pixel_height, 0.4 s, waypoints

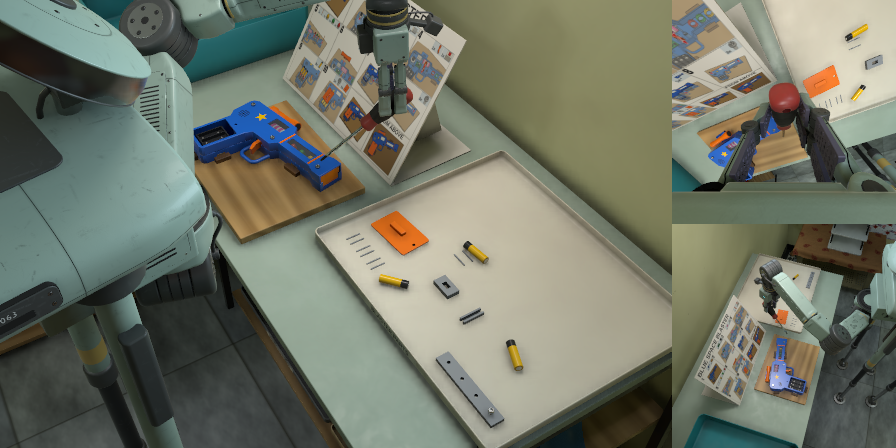R 70 781 1077, 5 100 1, 12 0 -99, 32. Base. Camera 1004, -2 71 71, 100 3 0

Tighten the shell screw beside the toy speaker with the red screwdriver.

R338059253511446470468
